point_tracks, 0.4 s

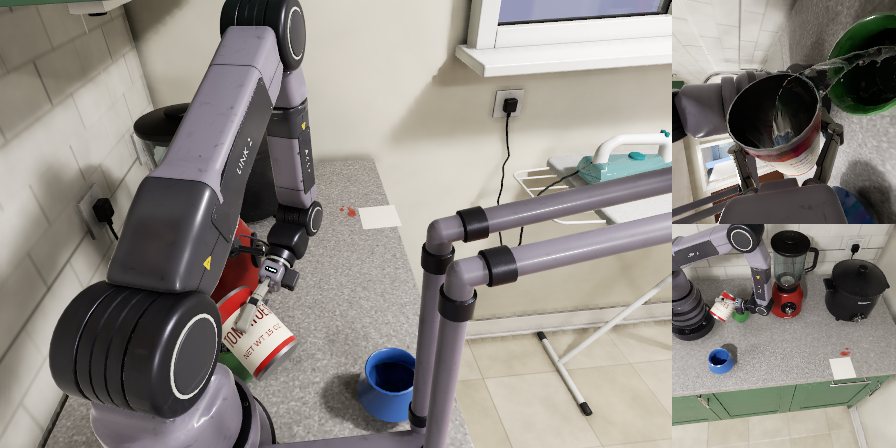R -125 151 598, -34 82 -46, -11 45 89, 71. Camera 610, -5 -82 -57
0: (279.0, 257.4, 0.653)
1: (242.2, 323.6, 0.558)
2: (247.1, 338.6, 0.639)

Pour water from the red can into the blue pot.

0: (278.2, 257.0, 0.654)
1: (241.6, 323.1, 0.562)
2: (247.0, 337.9, 0.633)
